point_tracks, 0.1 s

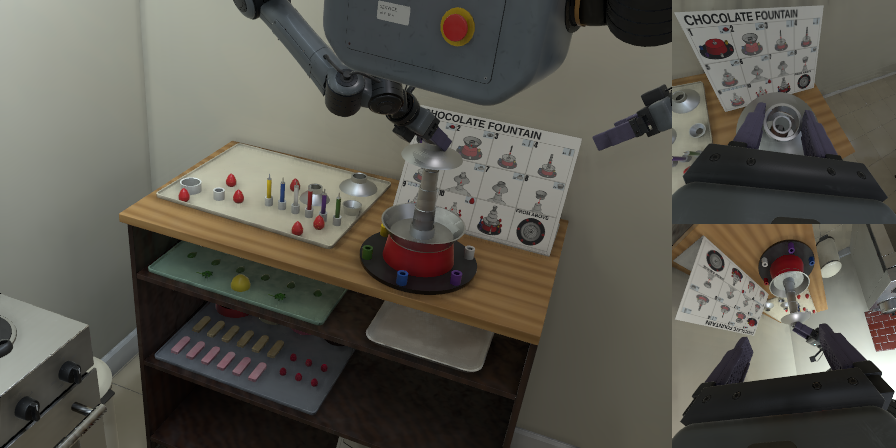R 510 -165 1257, -62 28 73, -65 33 -68, 94. L 214 -185 1481, 57 34 74, 61 43 -67, 51. Base. Camera 861, 7 -87 -49
0: (676.4, 106.9, 1.169)
1: (623.2, 125.8, 1.296)
2: (600.0, 140.9, 1.218)
10: (406.3, 112.2, 1.392)
11: (445.4, 143.5, 1.458)
12: (422.4, 132.3, 1.505)
base: (0.000, 0.000, 0.000)

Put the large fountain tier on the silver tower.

0: (676.5, 106.9, 1.169)
1: (623.3, 125.8, 1.296)
2: (600.1, 140.9, 1.218)
10: (404.9, 121.9, 1.402)
11: (442.2, 151.7, 1.471)
12: (422.6, 141.9, 1.512)
